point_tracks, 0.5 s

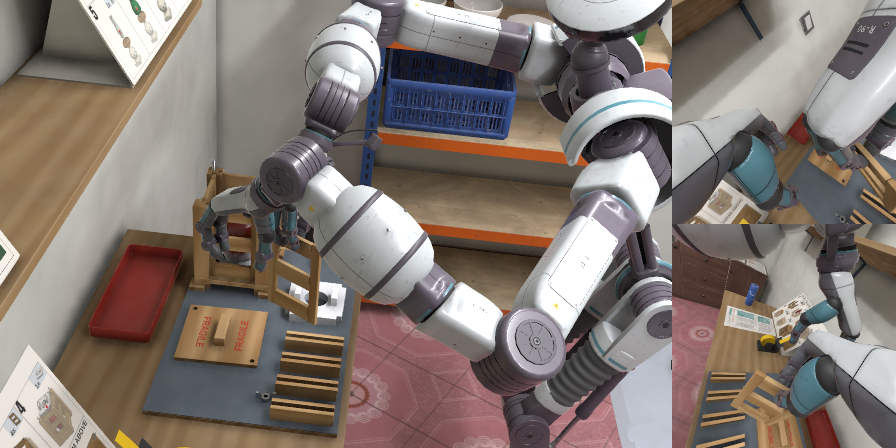R -76 24 1626, -8 83 56, -59 41 -69, 3, tips 21 45 153, 30 68 154, 6 69 154. L -167 51 1543, -7 83 56, 85 34 -40, 63, tips 22 -16 153, 30 -99 154, 6 -100 155. Base. Camera 1259, 7 -83 -56
0: (297.0, 180.5, 1.559)
1: (297.5, 233.7, 1.634)
2: (289.6, 239.0, 1.618)
3: (0.021, 0.045, 0.153)
4: (0.030, 0.068, 0.154)
5: (0.006, 0.069, 0.154)
10: (239.9, 193.9, 1.476)
11: (258.6, 260.6, 1.527)
12: (220.5, 243.6, 1.560)
13: (0.022, -0.016, 0.153)
14: (0.030, -0.099, 0.154)
15: (0.006, -0.100, 0.155)
base: (0.000, 0.000, 0.000)

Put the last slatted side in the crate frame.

0: (292.6, 158.2, 1.589)
1: (293.3, 212.0, 1.662)
2: (285.3, 215.6, 1.650)
3: (0.023, 0.059, 0.148)
4: (0.029, 0.060, 0.152)
5: (0.006, 0.064, 0.152)
10: (239.9, 193.8, 1.476)
11: (258.6, 260.5, 1.527)
12: (220.5, 243.6, 1.560)
